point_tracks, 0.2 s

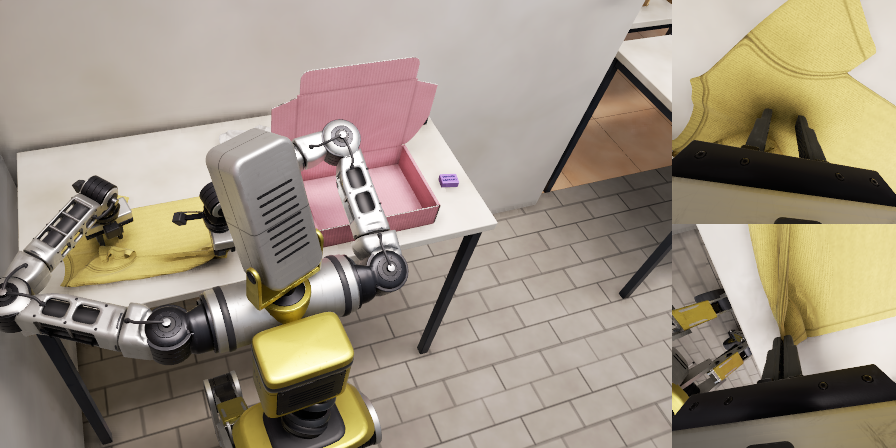R -273 59 1398, -14 54 83, -31 -82 48, 2. L -551 33 1441, -21 47 85, 81 -40 43, 34. Base. Camera 1196, 9 -63 -77
0: (218.3, 220.7, 1.299)
1: (220.7, 252.1, 1.393)
2: (218.7, 244.2, 1.404)
10: (103.3, 212.3, 1.339)
11: (119.9, 231.9, 1.453)
12: (98.4, 241.0, 1.430)
base: (0.000, 0.000, 0.000)

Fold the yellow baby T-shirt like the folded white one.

0: (216.4, 209.9, 1.307)
1: (220.4, 246.6, 1.393)
2: (218.6, 240.1, 1.404)
10: (103.4, 213.3, 1.341)
11: (120.0, 233.0, 1.454)
12: (98.5, 242.1, 1.431)
